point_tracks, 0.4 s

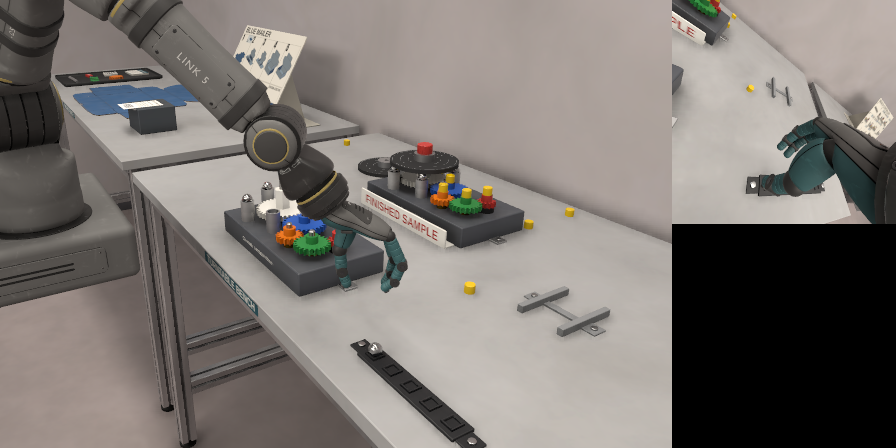R 38 71 765, 0 92 40, 100 1 -2, 37, tips 13 15 105, 18 64 105, 3 64 105. Base. Camera 457, 0 -92 -40
0: (367.2, 189.7, 0.717)
1: (342.6, 278.3, 0.765)
2: (387.5, 278.9, 0.764)
3: (0.013, 0.015, 0.105)
4: (0.018, 0.064, 0.105)
5: (0.003, 0.064, 0.105)
base: (0.000, 0.000, 0.000)

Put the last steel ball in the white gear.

0: (376.3, 245.3, 0.699)
1: (350.5, 332.4, 0.748)
2: (396.6, 333.3, 0.746)
4: (0.017, 0.065, 0.106)
